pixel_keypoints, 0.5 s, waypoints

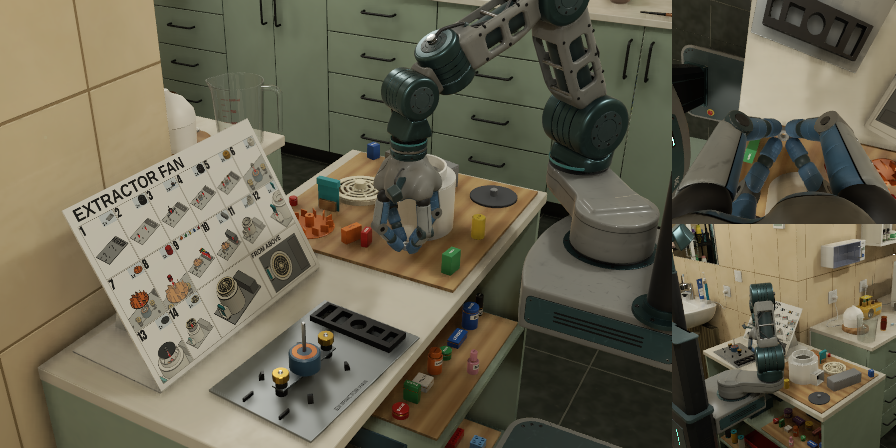R 120 28 1404, 2 88 48, -48 -41 78, 14, tips 0 -17 156, 16 0 155, 0 16 155, -16 0 155. Base. Camera 797, -1 -88 -47

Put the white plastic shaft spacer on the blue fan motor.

R581423512584522513574511510t500500500i499500499m500500500r500500499 B500500500
